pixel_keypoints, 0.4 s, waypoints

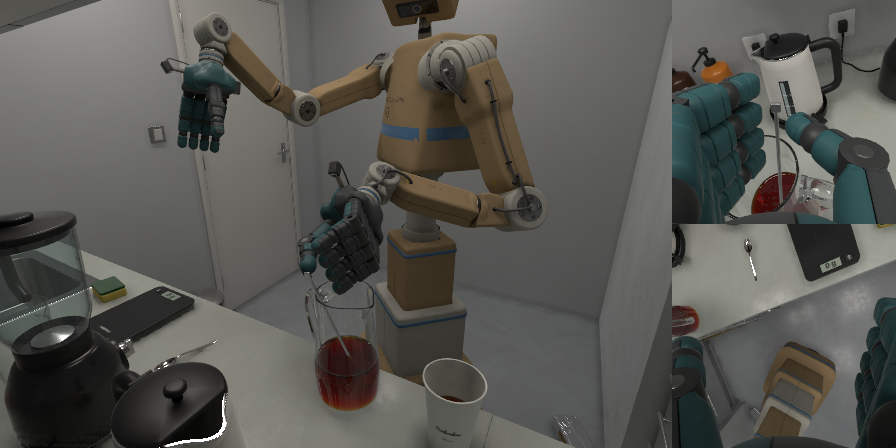R -326 -227 928, -4 100 -2, -55 0 83, 156, tips 0 -96 181, 43 93 184, 14 93 184, -14 93 184, -43 93 184. L -30 65 621, -47 57 -67, -79 6 61, 21, tips 0 15 181, 43 -32 184, 14 -32 184, -14 -32 184, -43 -32 184. Camera 527, -4 -94 -33

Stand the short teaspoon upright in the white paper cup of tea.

R374296501 L518449527476493525491490528t500500500i500500500m500500500r500500500l500500500
